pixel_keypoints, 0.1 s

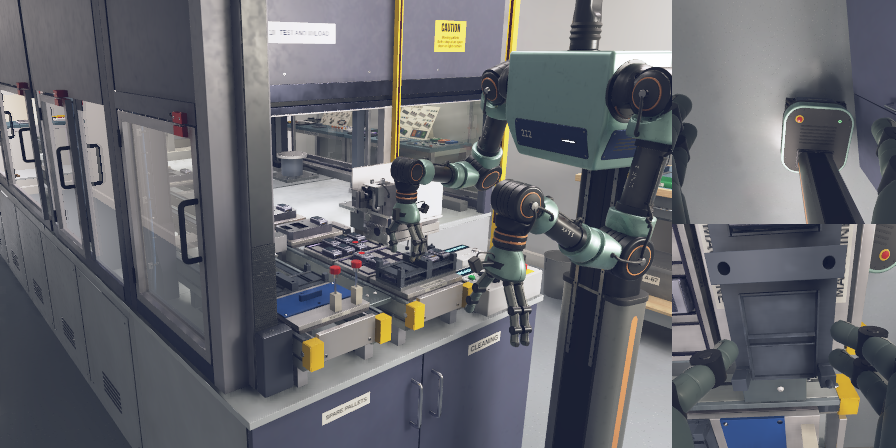R 195 78 1637, 0 96 29, 62 23 -75, 67, tips 0 -43 145, 12 41 147, -12 41 147. L 299 184 1094, -11 97 23, -40 -26 88, 126, tips 0 75 145, 12 -74 147, -12 -74 147. Base. Camera 798, 0 -96 -29

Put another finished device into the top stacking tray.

R569478501556533503580546499t500500500i500500500m500500500 L669551502634619501684666502 B500500500
